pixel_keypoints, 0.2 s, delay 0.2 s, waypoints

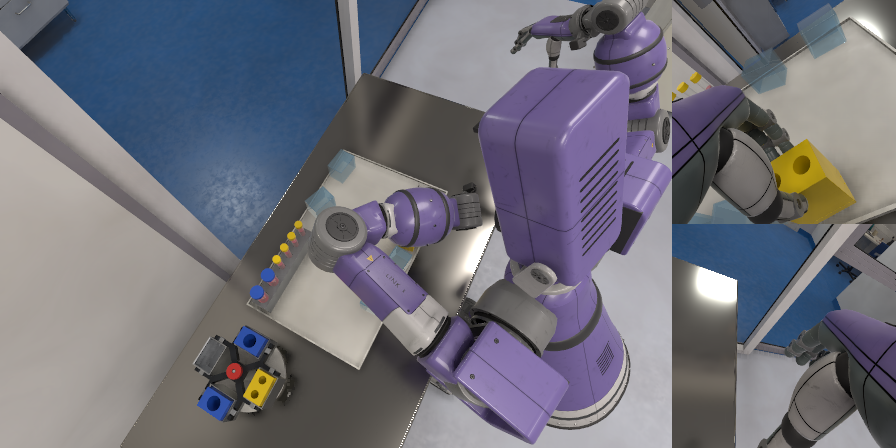R 487 -400 943, 11 40 91, -56 -73 39, 96, tips 15 -12 123, 21 106 124, 4 106 125, -12 107 122. L 195 8 999, 11 41 91, 91 33 -26, 37, tips 15 -20 124, 24 -71 125, 6 -71 125, -10 -40 59. Base. Camera 1030, -11 -40 -91

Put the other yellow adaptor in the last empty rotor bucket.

R715192501713277500678237501t500500500i500500500m500500500r500500500 L577467484581503487566495484t503471492i498515496m500514496r500499499 B500500500
